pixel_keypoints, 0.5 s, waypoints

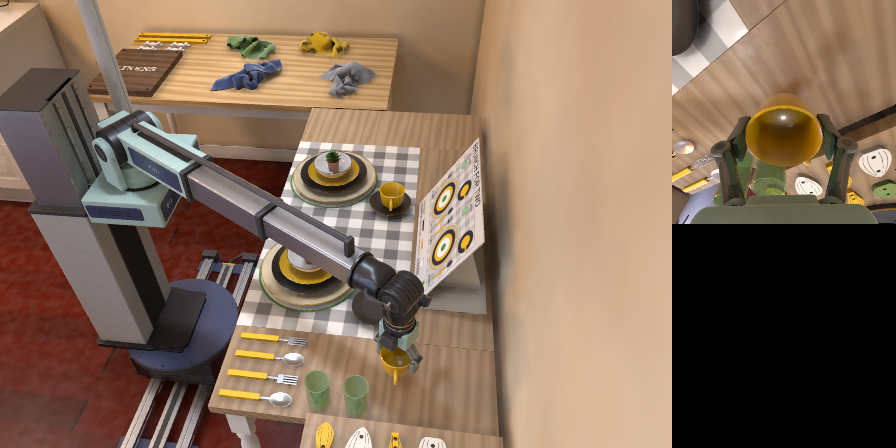R 139 304 1264, 4 73 68, 78 40 -48, 75. Camera 1181, -4 -73 -68

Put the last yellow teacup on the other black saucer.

R545564588530600580558625586
